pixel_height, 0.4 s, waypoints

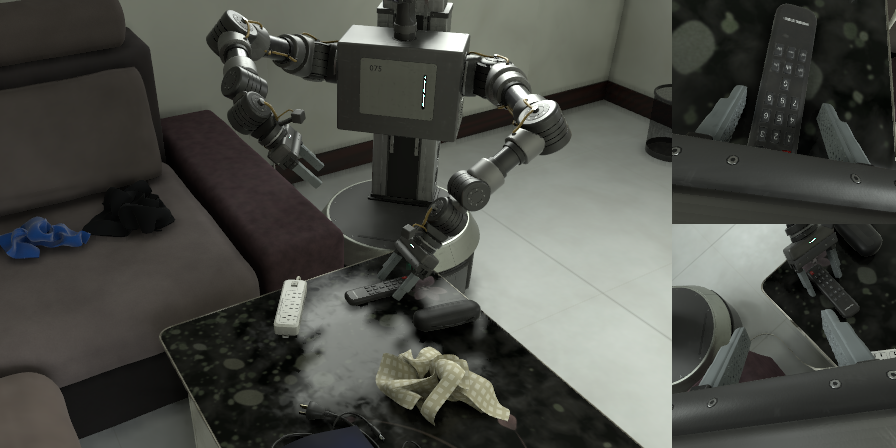R -43 770 1442, 71 70 -3, -4 0 -100, 74. L 130 1011 1337, -61 74 -26, -39 0 92, 74. Camera 1026, 0 53 85, 100 0 0

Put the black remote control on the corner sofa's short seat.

R316172257 L389284015500500500460
